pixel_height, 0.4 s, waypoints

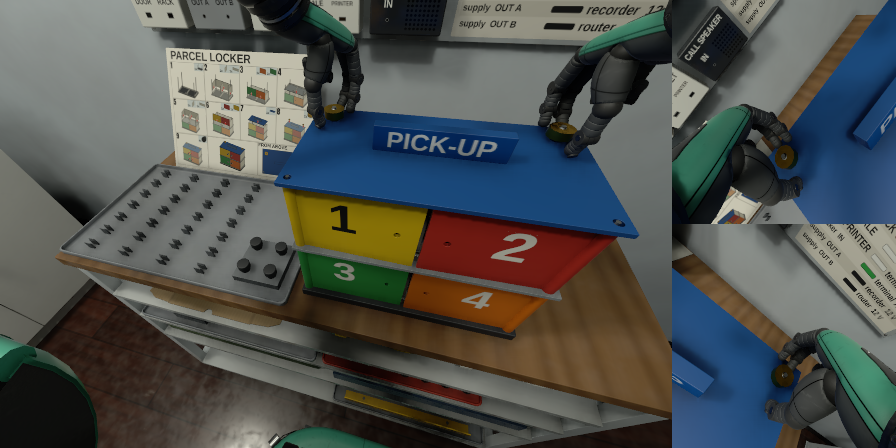R 274 189 312, 0 100 -1, 17 1 99, 49, tips 15 18 124, 24 86 125, 6 77 125, -10 40 66, -22 39 60. L -11 189 393, 0 100 -1, -60 -1 -80, 45, tips 14 -17 124, 24 -76 126, 6 -77 125, -10 -40 66, -21 -39 60. Base. Head 15 40. Camera 477, -3 74 67, 100 4 0

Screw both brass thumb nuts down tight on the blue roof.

R566131288500400501495t500500500i499491501m500498500r500501500l500500500 L333109288500404501499t500500500i500500500m500500500r500500500l500500500 B500500500
